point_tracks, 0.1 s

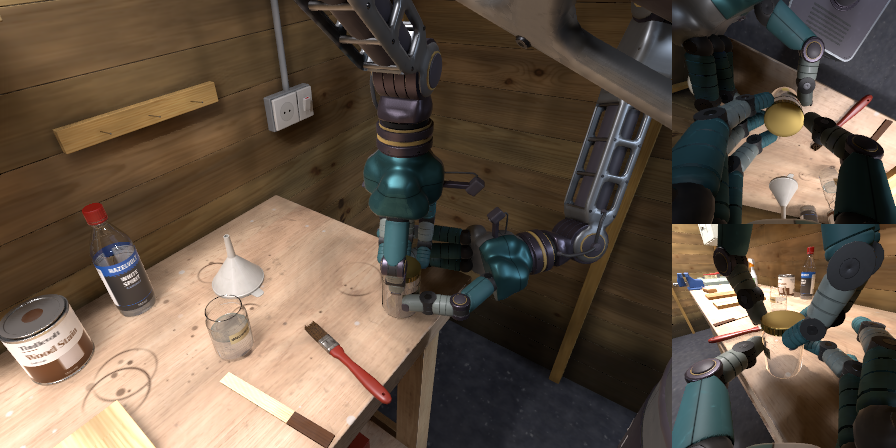R 137 115 784, -97 24 -4, -17 -54 82, 63, tips 0 -47 232, 37 124 232, 0 44 234, -37 124 232. L 120 73 753, 7 82 57, -27 56 -78, 65, tips 0 48 231, 37 -29 235, 0 -46 234, -37 -24 234. Camera 604, -7 -82 -56
0: (466.3, 267.6, 0.789)
1: (413.7, 297.8, 0.750)
2: (400.1, 269.1, 0.818)
3: (0.000, -0.047, 0.232)
4: (0.037, 0.124, 0.232)
5: (0.000, 0.044, 0.234)
6: (-0.037, 0.124, 0.232)
10: (401.5, 207.9, 0.685)
11: (396.4, 278.1, 0.720)
12: (403.3, 248.7, 0.786)
13: (0.000, 0.048, 0.231)
14: (0.037, -0.029, 0.235)
15: (0.000, -0.046, 0.234)
16: (-0.037, -0.024, 0.234)

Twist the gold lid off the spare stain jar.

0: (466.4, 267.6, 0.789)
1: (412.2, 295.0, 0.756)
2: (401.2, 271.4, 0.812)
3: (0.000, -0.024, 0.226)
4: (0.037, 0.124, 0.233)
5: (0.000, 0.006, 0.222)
10: (401.5, 208.0, 0.685)
11: (400.5, 275.7, 0.724)
12: (399.6, 251.1, 0.781)
13: (0.000, 0.024, 0.225)
14: (0.037, -0.015, 0.231)
15: (0.000, -0.032, 0.232)
16: (-0.037, -0.014, 0.230)
